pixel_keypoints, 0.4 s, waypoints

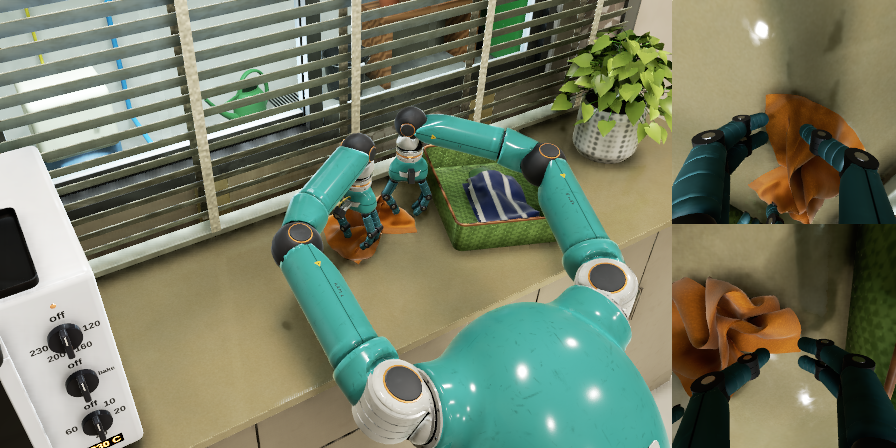R 170 -39 1651, 2 79 61, 100 -7 6, 30, tips 0 -24 145, 12 23 146, -12 23 146. L 49 29 1564, 1 78 63, -79 -37 48, 34, tips 0 26 145, 12 -25 147, -12 -25 147. Base. Camera 1055, -1 -78 -62

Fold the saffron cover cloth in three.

R569438513557499512577496513t500500500i500500500m500500500 L519478518509531518529546516t500500500i500500500m500500500
